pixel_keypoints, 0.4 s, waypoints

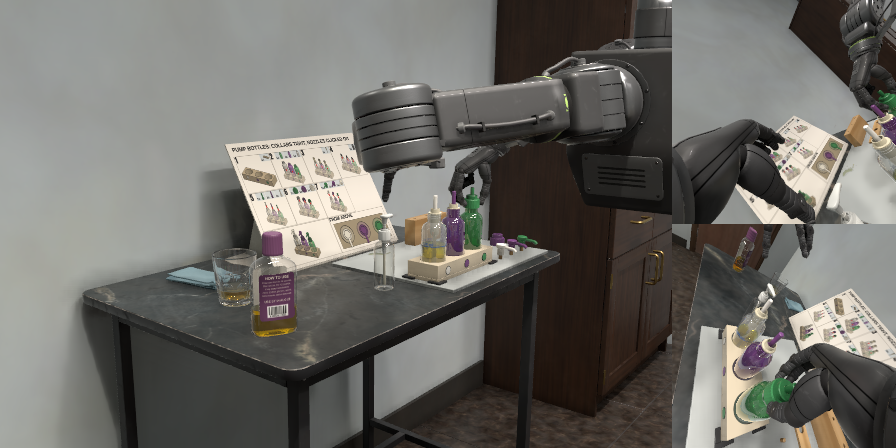R 288 -50 1477, 4 98 21, -100 5 -7, 25, tips 12 21 104, 20 57 105, 5 59 105, -8 36 48, -18 35 44. L 85 -87 1292, -7 62 78, 9 78 -62, 80, tips 13 7 104, 18 -86 105, 3 -85 106, -11 -86 103, -24 -86 87. Base. Camera 397, -1 -98 -20

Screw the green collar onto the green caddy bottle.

R634378501636462508629464493t499507498i499497499m501496499r500501499l500500500 L553359500548458501541402499t501500500i500500500m500500500r500500500l500500500 B500500500
